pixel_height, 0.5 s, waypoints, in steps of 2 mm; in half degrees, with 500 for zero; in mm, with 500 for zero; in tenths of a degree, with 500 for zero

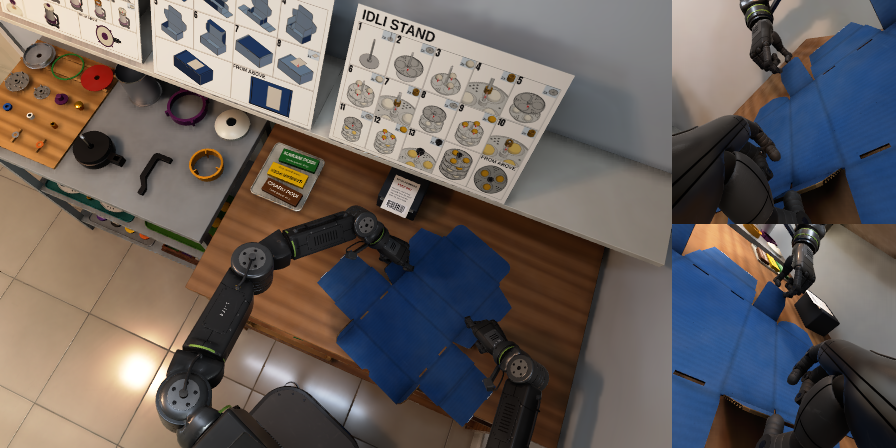R 354 1265 181, -8 99 15, -45 -17 88, 21, tips 15 17 88, 13 66 91, 5 36 62, -9 34 56, -18 33 50. L 164 1267 369, 15 99 -7, -88 17 45, 21, tips 15 -17 88, 13 -66 92, 6 -36 62, -8 -34 55, -18 -32 50. Base. Camera 2122, 0 93 36, 100 0 0

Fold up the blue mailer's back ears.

R475343406501501500504t498496502i499500500m500501499r500500500l501500499 L387264403499500499503t499503502i500500500m500500500r500500499l500500500 B500500500
